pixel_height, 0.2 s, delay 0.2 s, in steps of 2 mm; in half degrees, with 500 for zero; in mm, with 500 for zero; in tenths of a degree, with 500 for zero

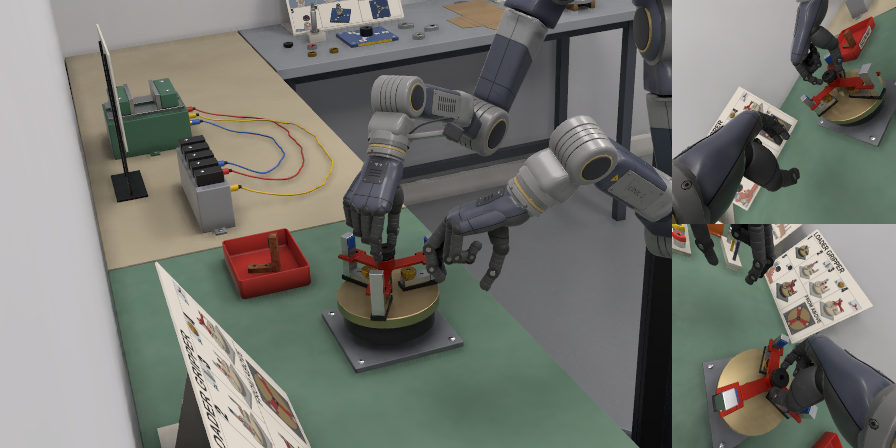R 23 668 1267, 0 100 0, -46 0 -89, 19, tips 16 23 124, 15 70 125, 6 45 70, -10 41 62, -21 41 56. L 126 632 1101, -23 97 -11, 95 20 -22, 46, tips 15 -16 125, 24 -77 125, 6 -77 125, -10 -40 66, -21 -39 59. Base. Camera 1673, -3 44 90, 100 8 0

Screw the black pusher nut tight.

R383247503500500500491t481507500i518493500m500500499r500500500l500500500 L462275520500500500501t500499500i500499500m500500500r500499499l500500500 B500500500
